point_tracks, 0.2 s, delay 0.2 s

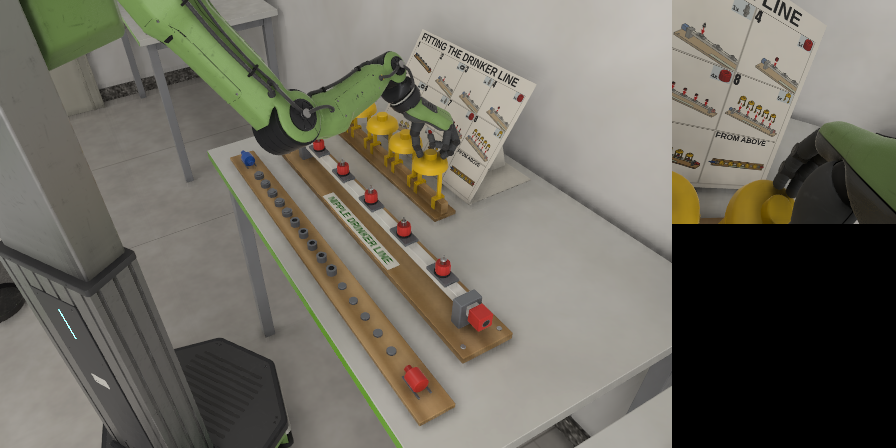R 212 -160 1186, 6 77 63, 100 -2 -8, 35, tips 15 22 125, 24 72 125, 7 72 125, -10 40 66. Base. Camera 786, -7 -77 -63
0: (433.8, 100.9, 1.111)
1: (418.3, 150.9, 1.189)
2: (443.6, 150.3, 1.184)
3: (0.015, 0.022, 0.125)
4: (0.024, 0.072, 0.125)
5: (0.007, 0.072, 0.125)
6: (-0.010, 0.040, 0.066)
base: (0.000, 0.000, 0.000)

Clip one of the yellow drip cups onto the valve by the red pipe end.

0: (433.6, 101.3, 1.112)
1: (421.1, 151.2, 1.189)
2: (440.3, 150.8, 1.186)
3: (0.015, 0.028, 0.125)
4: (0.024, 0.064, 0.125)
5: (0.007, 0.064, 0.125)
